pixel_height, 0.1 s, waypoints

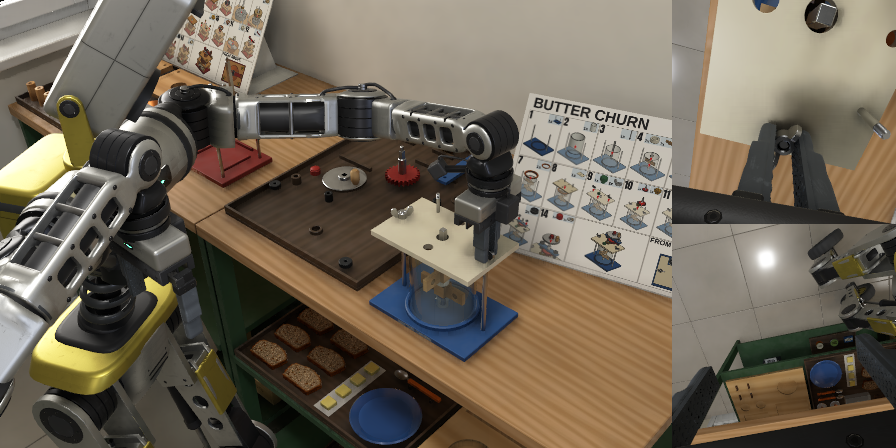R -260 638 747, 0 100 0, -71 0 70, 110. L 182 788 1011, 0 100 0, 69 0 72, 15. Base. Camera 970, -4 58 81, 100 7 0

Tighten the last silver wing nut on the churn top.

R163304331 L486250181500528500485 B500500500
